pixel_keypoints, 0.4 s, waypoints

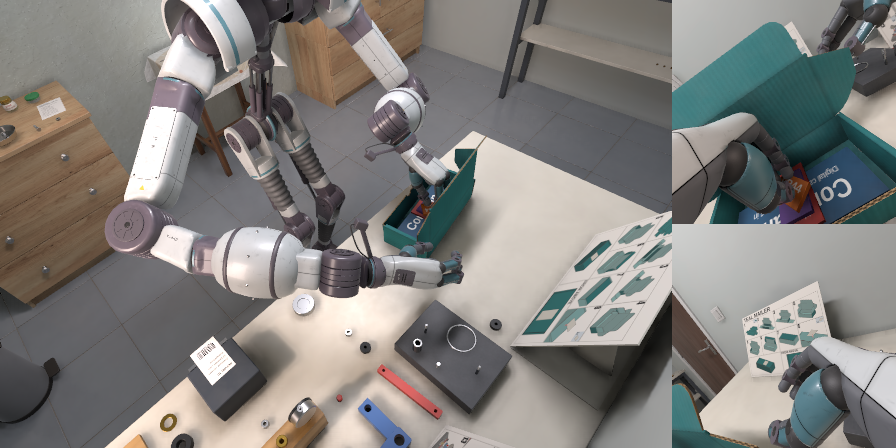R 234 66 899, 59 -25 77, 79 37 -48, 42, tips 22 27 153, 30 90 154, 6 90 155. L 264 -62 1100, 24 69 68, -77 -29 57, 5, tips 21 -45 153, 30 -71 155, 6 -71 154. Base. Camera 907, -10 -63 -77

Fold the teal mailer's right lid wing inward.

R569564502576525503604547507t500500500i500500500m500500500 L590419509588467510599472506t500500500i500500500m500500501 B500500500
